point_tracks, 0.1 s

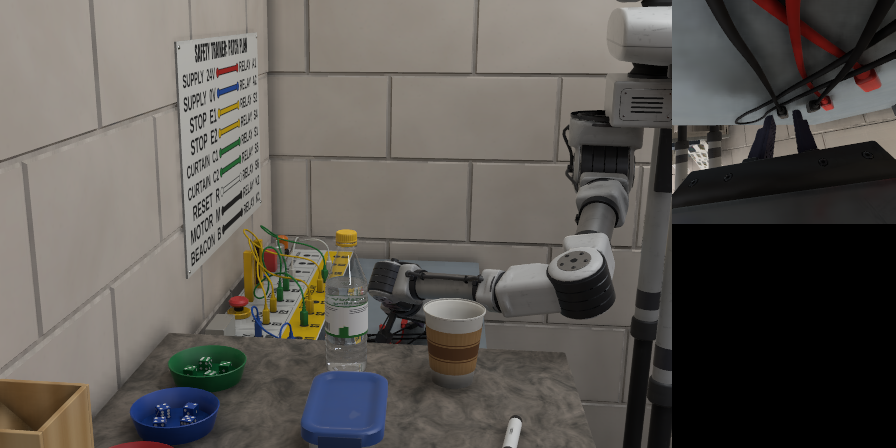R 189 203 1703, 42 43 80, -85 -13 52, 25. Base. Camera 641, 0 -97 -25
0: (407.2, 301.9, 1.607)
1: (437.9, 324.8, 1.692)
2: (418.0, 320.5, 1.715)
base: (0.000, 0.000, 0.000)

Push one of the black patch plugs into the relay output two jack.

0: (407.1, 301.8, 1.607)
1: (432.2, 323.5, 1.698)
2: (423.4, 321.6, 1.709)
